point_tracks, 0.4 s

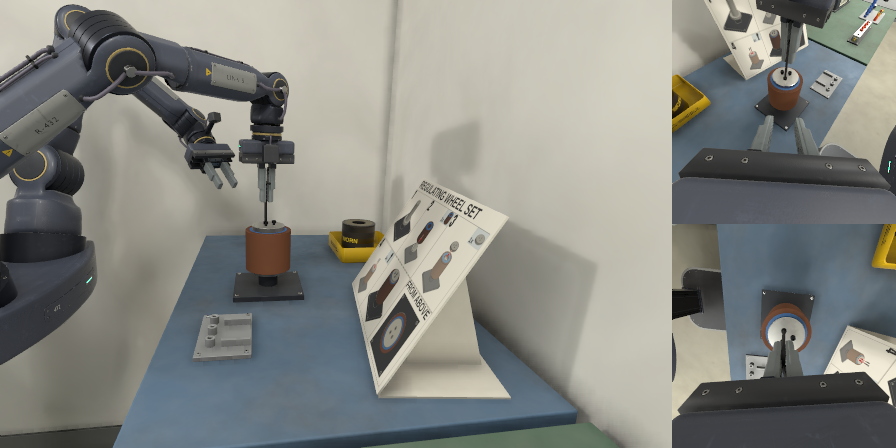R -153 -61 897, -5 97 23, 92 -4 38, 5. L -272 -103 1012, 54 75 -40, -70 13 -70, 30. Base. Camera 363, 4 -97 -23
0: (265.9, 139.6, 0.870)
1: (259.7, 195.4, 0.893)
2: (270.9, 195.2, 0.902)
10: (205.0, 148.9, 1.060)
11: (215.7, 182.2, 0.995)
12: (233.7, 180.9, 1.030)
base: (0.000, 0.000, 0.000)

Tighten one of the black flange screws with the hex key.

0: (264.7, 139.9, 0.870)
1: (259.6, 195.5, 0.897)
2: (269.0, 195.8, 0.898)
10: (205.1, 148.7, 1.060)
11: (215.9, 182.1, 0.995)
12: (233.8, 180.9, 1.030)
